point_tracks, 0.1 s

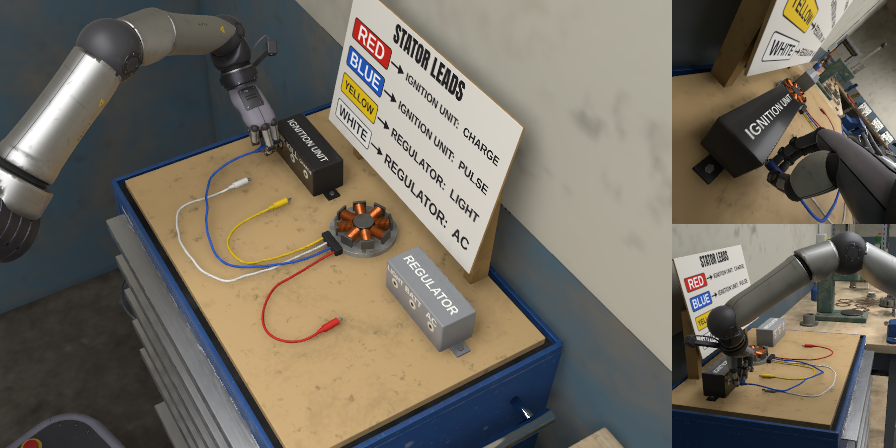R -123 -140 1585, 3 69 73, 49 62 -61, 6, tips 13 32 103, 19 50 104, 6 50 104, -8 36 47. Base. Camera 1067, 0 -70 -71
0: (258.4, 89.3, 1.498)
1: (261.8, 139.2, 1.593)
2: (268.2, 147.6, 1.577)
3: (0.013, 0.032, 0.103)
4: (0.019, 0.050, 0.104)
5: (0.006, 0.050, 0.104)
6: (-0.008, 0.036, 0.047)
base: (0.000, 0.000, 0.000)

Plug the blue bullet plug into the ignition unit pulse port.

0: (259.6, 89.4, 1.499)
1: (263.6, 140.2, 1.593)
2: (268.6, 146.7, 1.580)
3: (0.013, 0.050, 0.096)
4: (0.018, 0.041, 0.101)
5: (0.005, 0.040, 0.099)
6: (-0.008, 0.037, 0.047)
